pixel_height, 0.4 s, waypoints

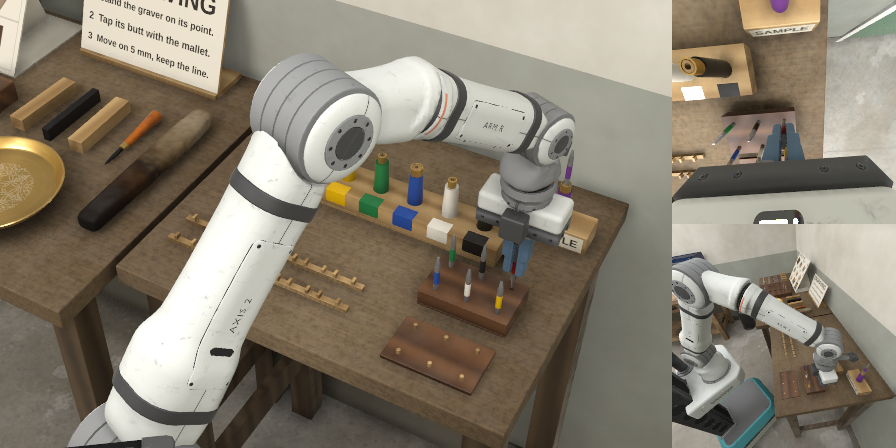R 232 964 968, 0 100 0, 87 0 -49, 6. Base. Camera 1039, 0 68 74, 100 1 0

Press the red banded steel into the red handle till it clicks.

R497201161500500500494 B500500500
